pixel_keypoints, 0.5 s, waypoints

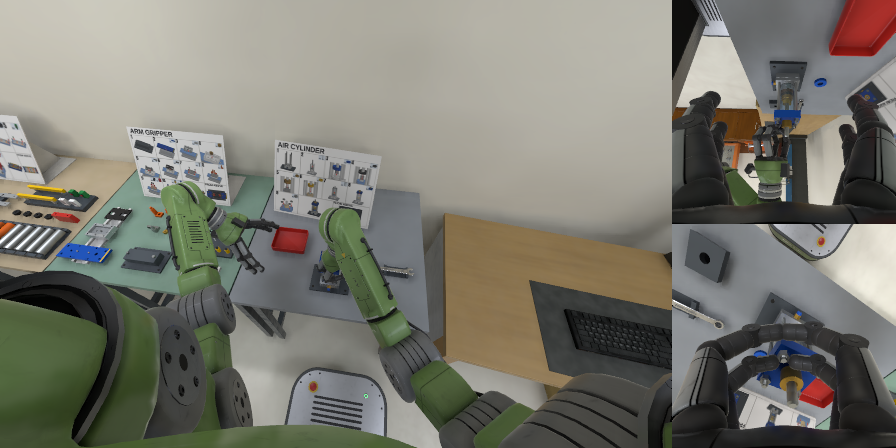R 8 152 750, 0 59 81, -92 32 -23, 0, tips 18 -5 129, 18 4 129, -18 12 131, -18 -13 131. L -217 71 745, 64 53 56, 15 -80 58, 126, tips 18 74 147, 18 -74 147, -18 -74 147, -18 74 147. Base. Camera 847, 0 -59 -81

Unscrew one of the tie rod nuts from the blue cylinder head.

R506539511507560517504573502t500518485i500472474m500469474r500531475 L394503501436504501420566501 B500500500
